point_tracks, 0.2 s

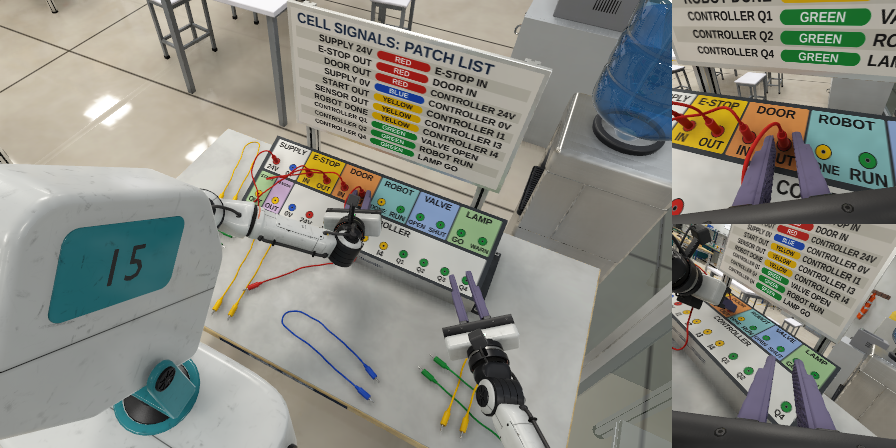R 265 119 938, -4 -67 74, 96 -24 -17, 23. L 67 -72 1152, 19 -48 85, 98 5 -20, 23. Base. Camera 981, 0 -62 -79
0: (476.2, 327.2, 0.849)
1: (450.3, 281.6, 0.942)
2: (470.8, 277.1, 0.935)
10: (353.4, 216.8, 1.050)
11: (369.0, 195.3, 1.148)
12: (352.5, 194.8, 1.156)
base: (0.000, 0.000, 0.000)

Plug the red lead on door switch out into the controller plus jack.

0: (476.4, 327.3, 0.849)
1: (450.4, 281.7, 0.942)
2: (470.9, 277.1, 0.934)
10: (350.6, 223.1, 1.016)
11: (366.9, 200.5, 1.115)
12: (349.9, 199.9, 1.123)
